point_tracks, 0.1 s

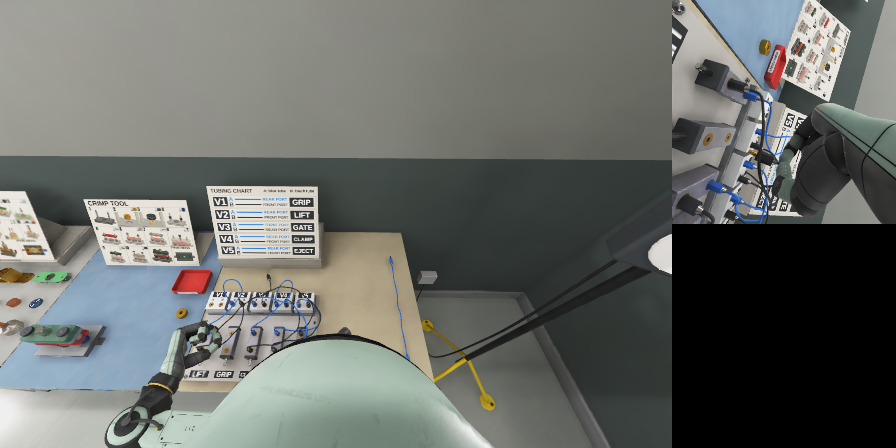R -361 330 709, 66 -20 72, -69 -54 48, 0, tips 23 46 130, 25 61 131, 8 55 75, -13 52 67. Base. Head 0 49. Camera 903, 0 -66 -75
0: (172.7, 353.8, 0.622)
1: (219.6, 332.4, 0.704)
2: (216.7, 327.4, 0.714)
3: (0.023, 0.046, 0.130)
4: (0.025, 0.061, 0.131)
5: (0.008, 0.055, 0.075)
6: (-0.013, 0.052, 0.067)
base: (0.000, 0.000, 0.000)
head: (0.001, 0.851)

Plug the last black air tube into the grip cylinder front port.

0: (176.0, 356.6, 0.633)
1: (221.8, 335.1, 0.716)
2: (218.9, 330.2, 0.725)
3: (0.024, 0.059, 0.123)
4: (0.028, 0.050, 0.124)
